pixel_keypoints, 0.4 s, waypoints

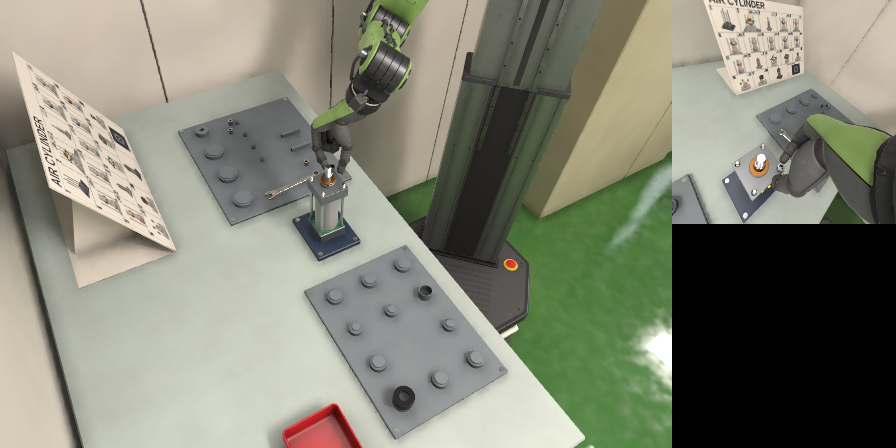R -6 -114 1030, 4 86 52, -83 -26 50, 9, tips 15 29 125, 16 64 126, 6 43 74, -10 40 66. Base. Camera 881, 3 -64 -77

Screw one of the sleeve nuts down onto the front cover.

R489325485501410504489410494t500500500i501500500m500500500r500500500 B500500500
